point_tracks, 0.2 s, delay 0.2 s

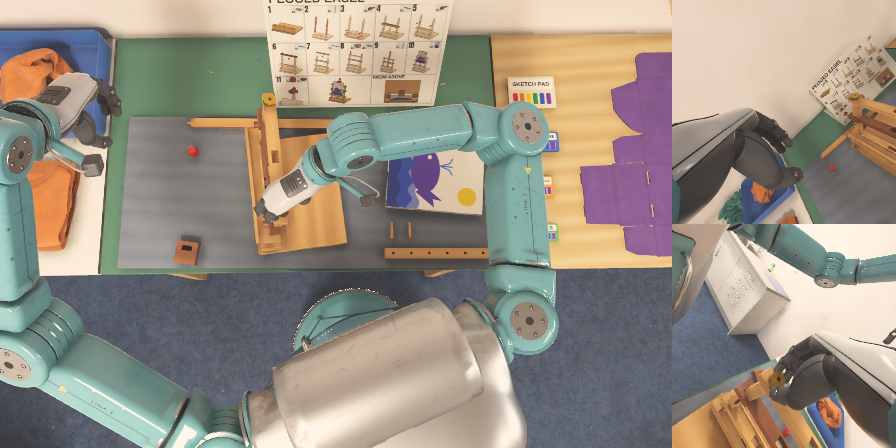R -99 -28 839, -21 19 96, -87 41 -27, 15, tips 14 32 124, 24 64 125, 6 60 124. L -339 -147 681, -1 18 98, -5 98 -18, 33, tips 15 -23 125, 24 -70 125, 7 -71 126. Base. Camera 1154, 0 -18 -98
0: (288.0, 190.7, 0.724)
1: (289.6, 203.8, 0.844)
2: (272.2, 211.5, 0.835)
3: (0.014, 0.032, 0.124)
4: (0.024, 0.064, 0.125)
5: (0.006, 0.060, 0.124)
10: (58.7, 85.4, 0.563)
11: (103.7, 140.4, 0.676)
12: (108.5, 106.8, 0.686)
13: (0.015, -0.023, 0.125)
14: (0.024, -0.070, 0.125)
15: (0.007, -0.071, 0.126)
base: (0.000, 0.000, 0.000)

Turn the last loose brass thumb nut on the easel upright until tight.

0: (288.4, 192.3, 0.723)
1: (286.4, 211.1, 0.839)
2: (275.9, 207.5, 0.836)
3: (0.018, 0.053, 0.116)
4: (0.022, 0.050, 0.121)
5: (0.006, 0.051, 0.120)
10: (58.6, 85.6, 0.562)
11: (103.5, 140.8, 0.676)
12: (108.4, 106.9, 0.685)
13: (0.016, -0.023, 0.125)
14: (0.024, -0.071, 0.125)
